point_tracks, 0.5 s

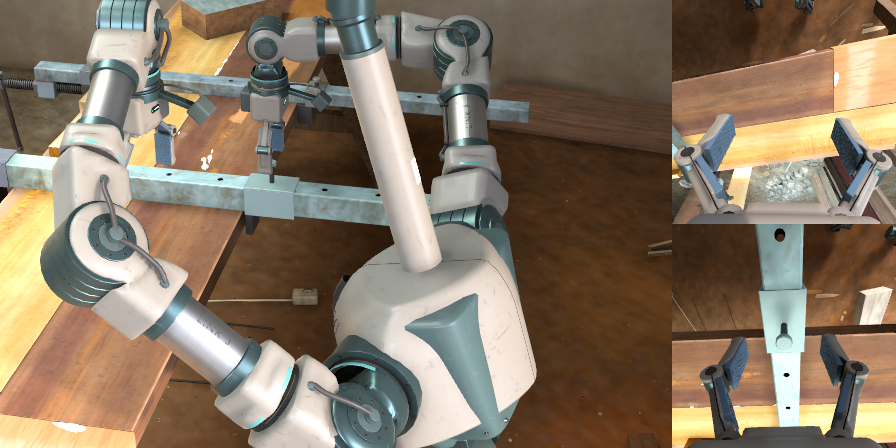R -114 -117 1957, -1 85 52, -19 51 -84, 75. L -250 -56 1464, -1 85 52, -40 47 -79, 96. Base. Camera 1825, 1 -85 -52
0: (268.6, 93.6, 1.895)
1: (276.1, 144.1, 1.997)
2: (263.5, 169.0, 1.918)
10: (135.6, 96.3, 1.401)
11: (119.0, 200.5, 1.418)
12: (166.3, 161.1, 1.509)
base: (0.000, 0.000, 0.000)

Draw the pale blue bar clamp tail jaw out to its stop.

0: (268.7, 115.2, 1.916)
1: (276.4, 164.1, 2.018)
2: (263.8, 189.6, 1.939)
10: (135.6, 96.3, 1.401)
11: (119.0, 200.5, 1.418)
12: (166.3, 161.0, 1.509)
